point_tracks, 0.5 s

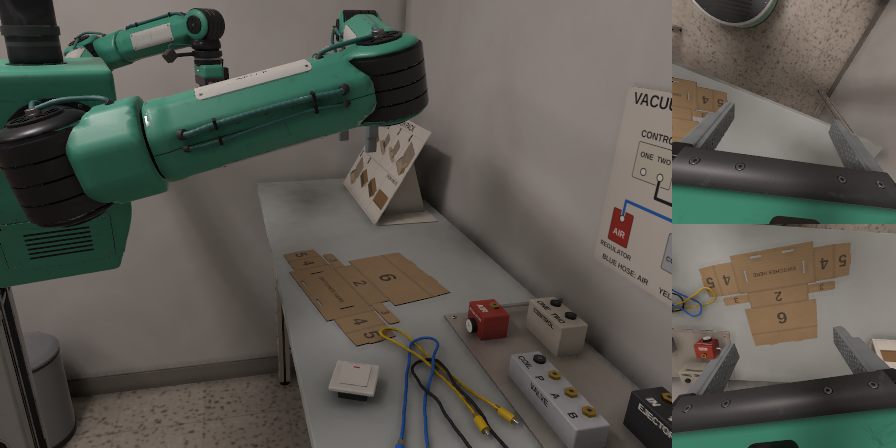R 42 -170 1042, -1 93 36, -42 -33 84, 110. L -305 -267 1267, 0 93 36, -43 -33 84, 110. Base. Camera 541, 1 -93 -36
0: (356.8, 77.8, 0.999)
1: (371.1, 145.5, 0.987)
2: (341.7, 133.3, 1.097)
10: (207.2, 63.5, 1.224)
11: (205.6, 110.6, 1.322)
12: (217.4, 118.5, 1.213)
base: (0.000, 0.000, 0.000)

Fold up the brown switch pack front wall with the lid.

0: (358.1, 78.0, 0.994)
1: (372.4, 146.1, 0.983)
2: (342.7, 133.6, 1.092)
10: (207.7, 63.0, 1.219)
11: (206.1, 110.2, 1.318)
12: (217.9, 118.3, 1.208)
base: (0.000, 0.021, 0.000)
